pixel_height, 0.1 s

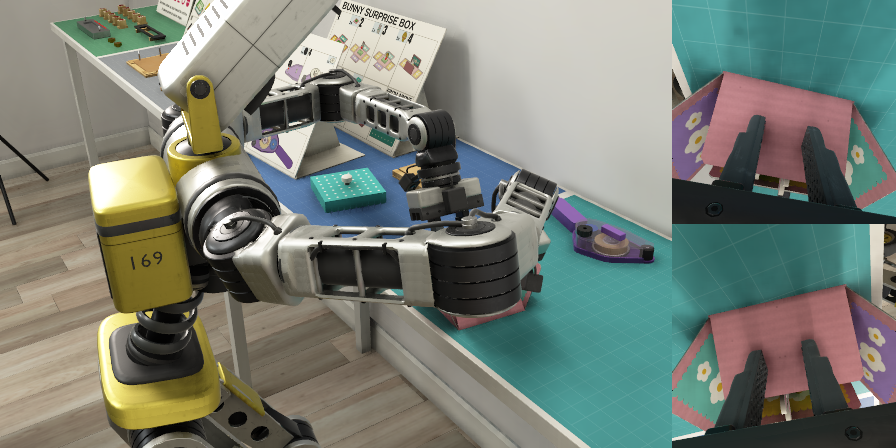R 196 661 1018, -16 90 40, -92 0 -38, 29. L 160 661 1105, 16 91 -39, 92 0 38, 31. Base. Camera 713, -3 47 88, 100 5 0

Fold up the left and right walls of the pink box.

R489286052500500500500 L454255053 B500500500
